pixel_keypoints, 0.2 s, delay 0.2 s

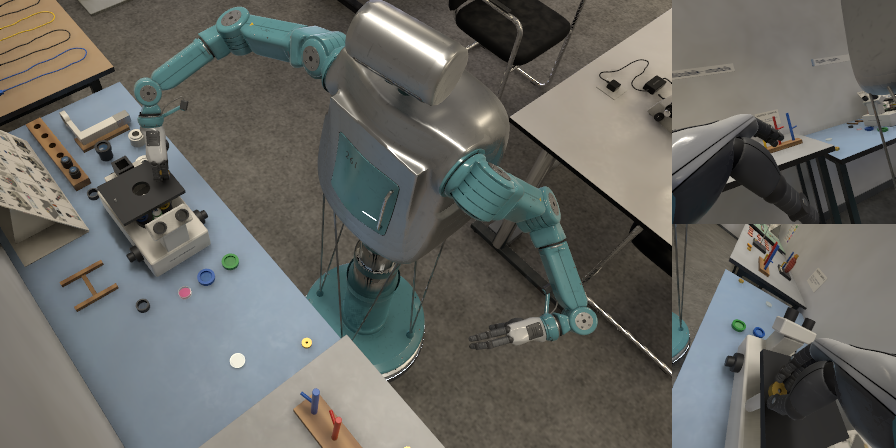R -468 -144 1605, -6 54 84, 8 84 -54, 17, tips 15 30 125, 21 62 125, 4 63 125. L 360 268 1428, -76 22 61, 60 -13 79, 96, tips 15 12 123, 21 -106 124, 4 -106 125. Base. Camera 1471, 6 -54 -84

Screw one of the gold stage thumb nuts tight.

R321377500330411501328430498t498499500i500501500m500501500 L693655500 B500500500
